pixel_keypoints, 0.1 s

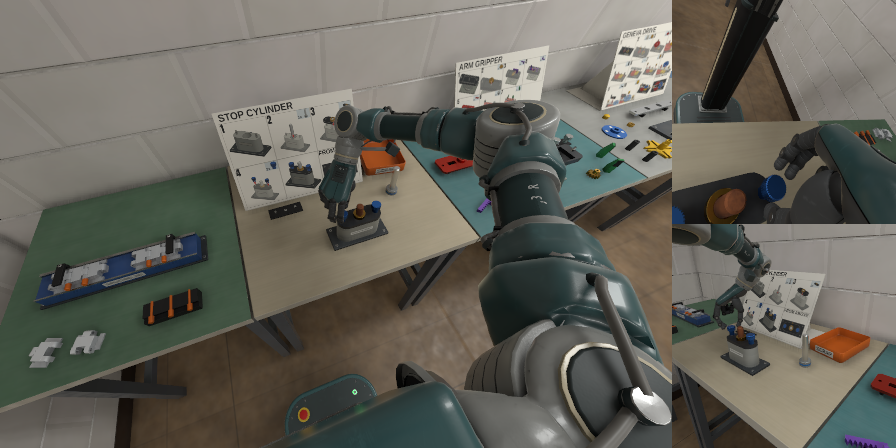R 16 -34 686, 1 58 82, -39 75 -53, 34, tips 15 23 124, 24 72 125, 6 71 125, -10 41 62, -21 39 57. Base. Head -20 55. Camera 672, 0 -57 -82

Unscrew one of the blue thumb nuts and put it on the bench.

R506432500514471496496489506t500500500i500500500m500500500r500500501l500500502 B500500500
